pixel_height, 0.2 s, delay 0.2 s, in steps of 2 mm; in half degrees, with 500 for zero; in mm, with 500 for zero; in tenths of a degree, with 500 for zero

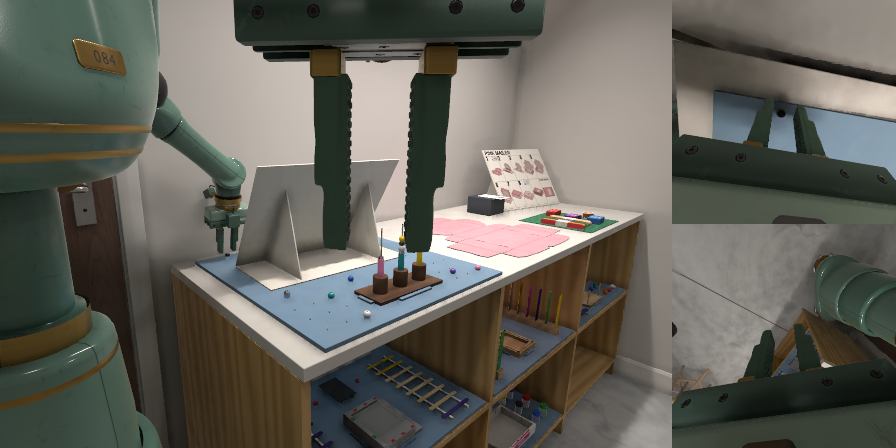R 19 39 176, 0 100 0, -99 0 11, 26. L -302 308 1040, -13 98 17, 79 0 61, 26. Base. Camera 1142, 0 23 97, 100 0 0

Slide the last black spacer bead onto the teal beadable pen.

R376220551 L226248415500500500496 B500500500
